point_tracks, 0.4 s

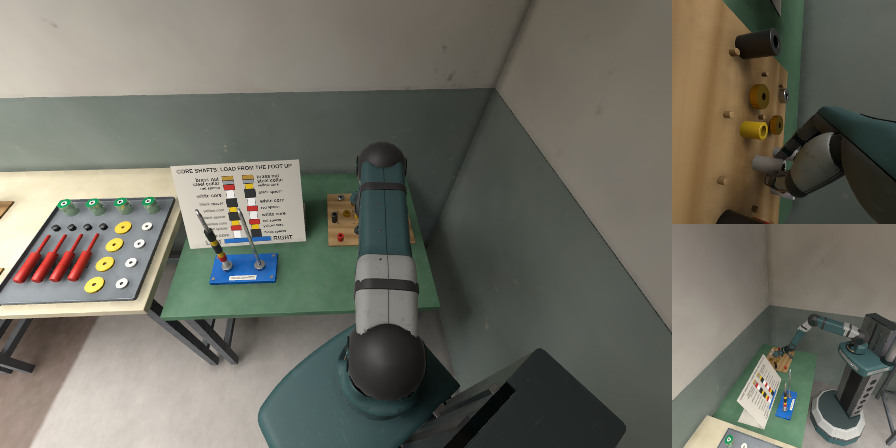R 124 -72 1180, 51 17 84, -61 -62 49, 7, tips 15 30 125, 15 60 126, 6 44 74. Base. Head -36 52. Camera 1645, 0 -62 -78
0: (352.5, 197.2, 1.079)
1: (369.0, 206.5, 1.173)
2: (364.4, 202.5, 1.186)
3: (0.015, 0.030, 0.125)
4: (0.015, 0.060, 0.126)
5: (0.006, 0.044, 0.074)
base: (0.000, 0.000, 0.000)
head: (-0.621, 0.902)

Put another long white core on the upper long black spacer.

0: (352.0, 193.8, 1.063)
1: (368.2, 203.0, 1.159)
2: (364.8, 200.0, 1.169)
3: (0.016, 0.038, 0.123)
4: (0.017, 0.054, 0.123)
5: (0.006, 0.044, 0.069)
